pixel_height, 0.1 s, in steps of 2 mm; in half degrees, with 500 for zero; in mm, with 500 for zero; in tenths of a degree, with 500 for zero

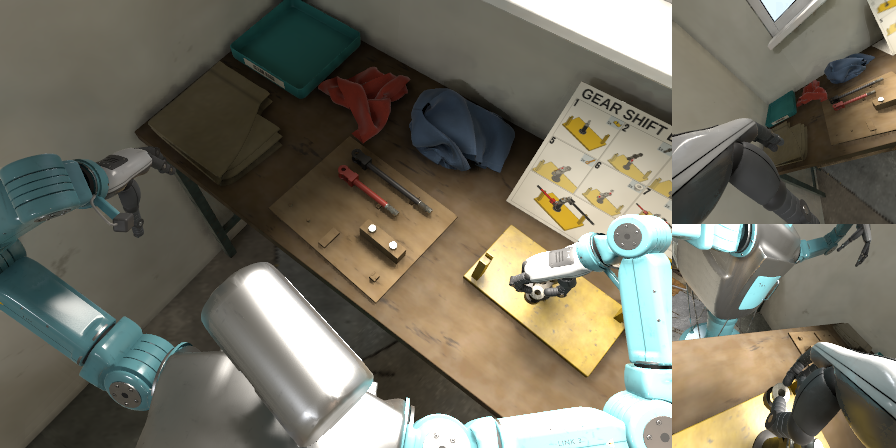R 327 896 299, 4 99 -13, -98 7 19, 10, tips 18 29 107, 18 63 108, 6 45 64. L -334 671 394, 0 100 0, -24 0 -97, 96, tips 15 12 123, 21 -106 124, 4 -106 125. Base. Camera 1830, -5 89 45, 100 5 0

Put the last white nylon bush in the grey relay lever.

R534292466496500497490t500502498i500496498m500500500 L152197580 B500500500
